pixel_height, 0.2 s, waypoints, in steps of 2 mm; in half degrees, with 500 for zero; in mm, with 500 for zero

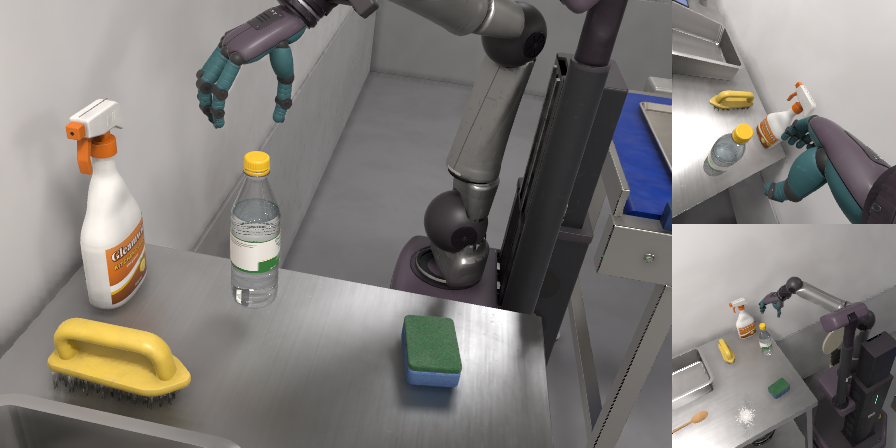R -83 364 800, -9 100 -4, -87 -10 -48, 70, tips 15 4 124, 21 89 126, 4 89 125, -12 90 122, -27 89 109. Camera 1503, 4 55 84, 100 -8 0

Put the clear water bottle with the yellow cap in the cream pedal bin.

R266121576496481505501t500499500i500500500m500500500r500500500l500500500
